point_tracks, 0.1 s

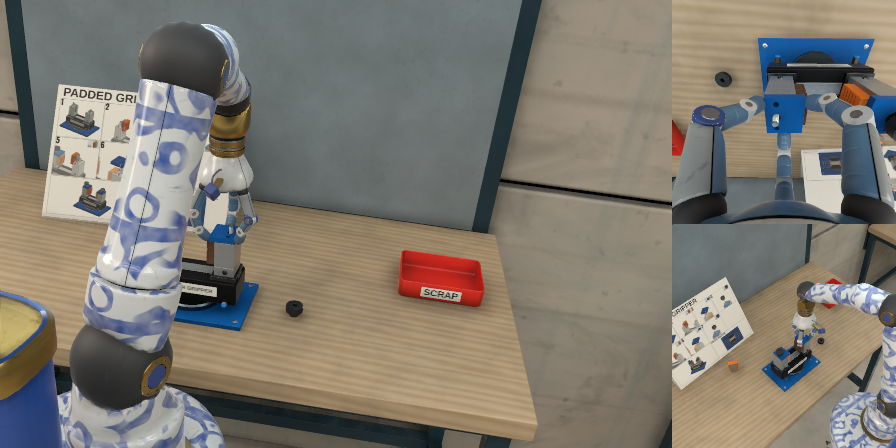R -196 11 1150, -9 88 46, -80 -34 49, 49, tips 0 -32 146, 30 18 147, -27 16 146. Camera 706, 10 -89 -45
0: (225.8, 166.8, 1.095)
1: (238.9, 236.0, 1.132)
2: (210.9, 222.5, 1.167)
3: (0.000, -0.032, 0.146)
4: (0.030, 0.018, 0.147)
5: (-0.027, 0.016, 0.146)

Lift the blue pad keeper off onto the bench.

0: (226.4, 158.8, 1.087)
1: (236.1, 227.1, 1.129)
2: (214.6, 216.9, 1.156)
3: (0.000, -0.025, 0.145)
4: (0.020, 0.012, 0.144)
5: (-0.021, 0.012, 0.144)
